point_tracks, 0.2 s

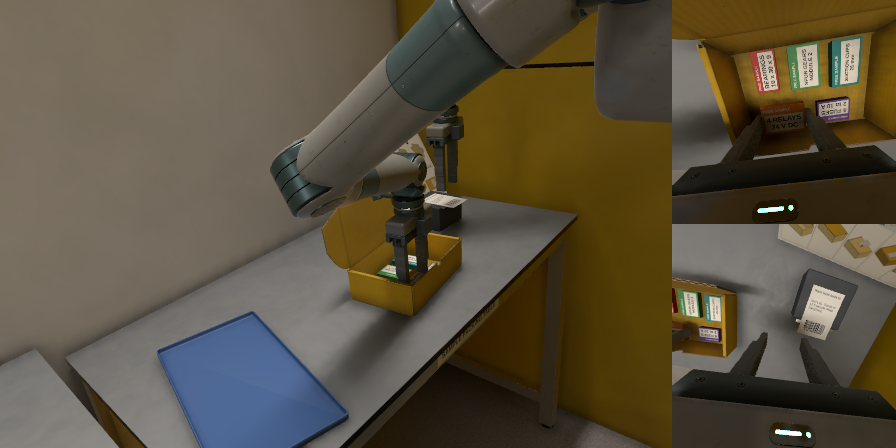R 301 -113 1283, 12 91 39, 59 -38 71, 61. L 177 127 1070, 13 92 37, 59 -37 72, 74. Base. Camera 584, -12 -92 -38
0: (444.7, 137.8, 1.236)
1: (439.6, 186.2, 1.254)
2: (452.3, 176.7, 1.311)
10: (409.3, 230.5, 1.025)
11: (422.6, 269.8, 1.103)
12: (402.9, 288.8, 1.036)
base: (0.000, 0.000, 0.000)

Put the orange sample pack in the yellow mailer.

0: (444.7, 137.9, 1.236)
1: (439.6, 186.2, 1.254)
2: (452.3, 176.8, 1.311)
10: (409.6, 239.2, 1.031)
11: (421.8, 278.3, 1.107)
12: (403.9, 295.9, 1.046)
